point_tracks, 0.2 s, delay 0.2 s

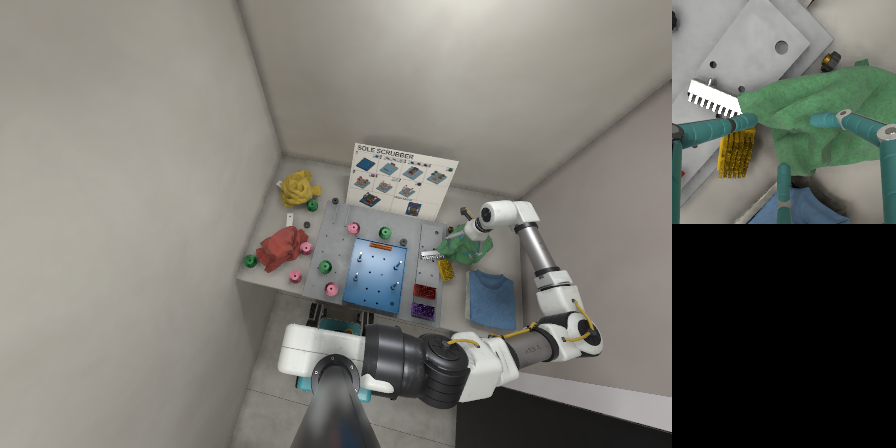R 502 86 1094, 1 41 91, 100 1 -1, 64, tips 0 -39 199, 33 19 199, -33 19 200. Base. Camera 1919, -1 -40 -92
0: (471.0, 233.1, 0.985)
1: (447.2, 243.9, 1.095)
2: (467.8, 244.1, 1.094)
3: (0.000, -0.039, 0.199)
4: (0.033, 0.019, 0.199)
5: (-0.033, 0.019, 0.200)
base: (0.000, 0.000, 0.000)

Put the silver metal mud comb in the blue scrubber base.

0: (470.7, 233.3, 0.988)
1: (447.2, 245.1, 1.096)
2: (467.2, 243.1, 1.099)
5: (-0.034, 0.019, 0.200)
